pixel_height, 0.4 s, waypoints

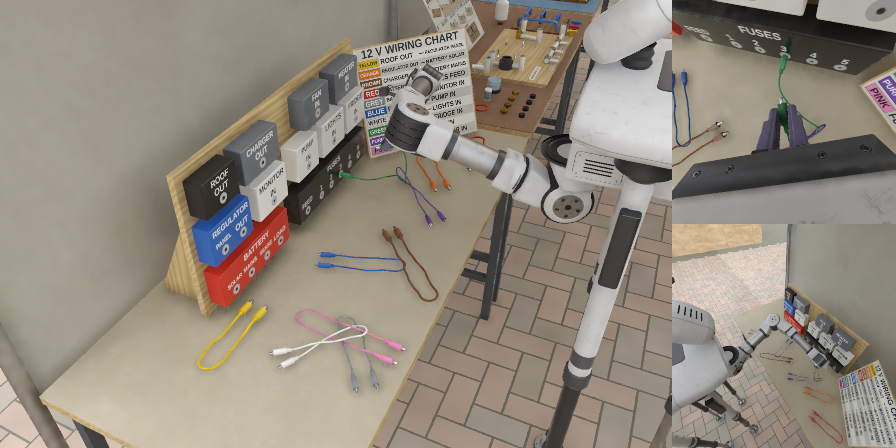R 102 887 1516, -50 87 0, 0 1 100, 12. Base. Camera 1051, -3 61 79, 100 4 0

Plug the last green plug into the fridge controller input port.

R383131183500529501488
